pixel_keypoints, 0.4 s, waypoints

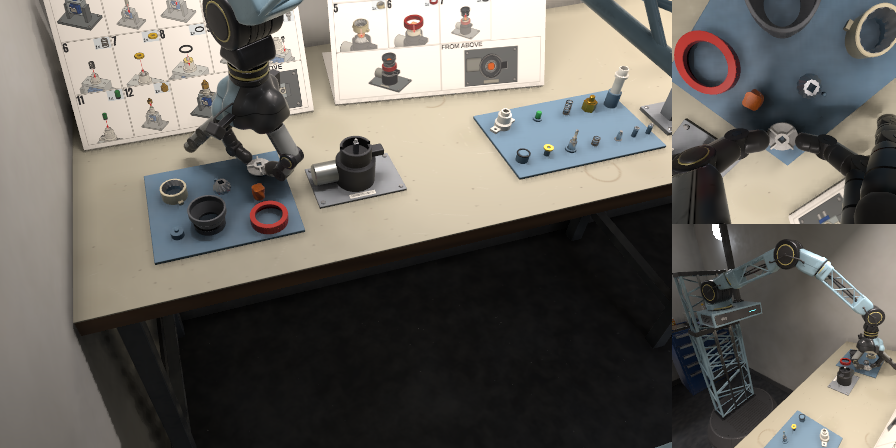R -131 -98 1016, -2 67 74, -85 -41 34, 30, tips 0 -30 158, 30 120 161, 0 24 160, -30 120 161. Base. Camera 693, 0 -69 -73

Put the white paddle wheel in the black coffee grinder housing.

R416315491430410494414397489t500503499i500487508m500495498r500487508 B500500500
